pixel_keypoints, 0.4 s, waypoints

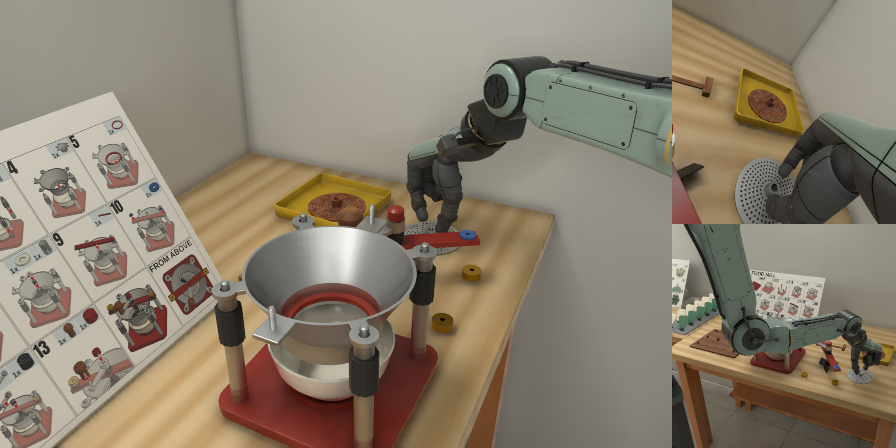R 148 -10 903, 2 87 49, -49 -42 76, 14, tips 20 33 148, 21 79 150, 8 53 89, -14 48 79. Base. Camera 482, -2 -87 -50

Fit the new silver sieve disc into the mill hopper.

R600394507602509505587493509t500499500i500502500m499500501r500500501 B500500500
